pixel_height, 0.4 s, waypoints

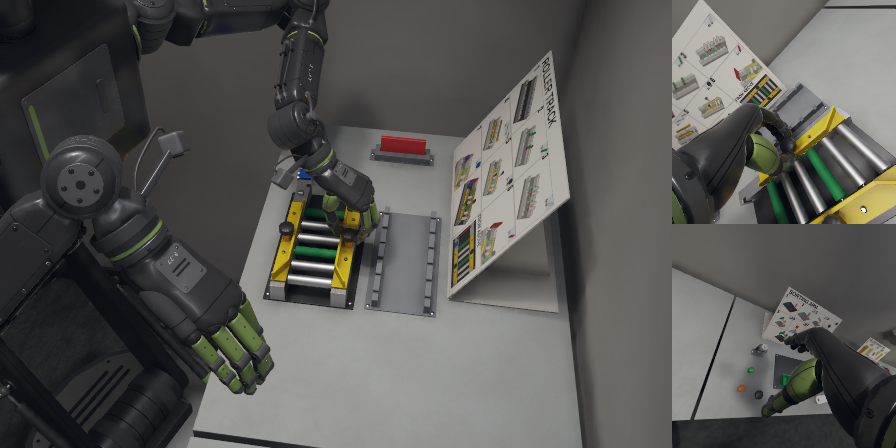R -119 618 459, 0 100 0, 89 0 -47, 96, tips 15 -12 123, 21 106 124, 4 106 125, -13 107 122, -28 104 102. L 31 911 920, -1 100 0, -95 -1 30, 22, tips 15 -29 124, 24 -66 125, 7 -66 126, -10 -40 65, -22 -39 58. Base. Camera 991, 1 70 72, 100 -1 0

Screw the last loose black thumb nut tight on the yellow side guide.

R214343373500500500500 L347230080500540501483t501487496i499507498m499508497r500500496l501499496 B500500500
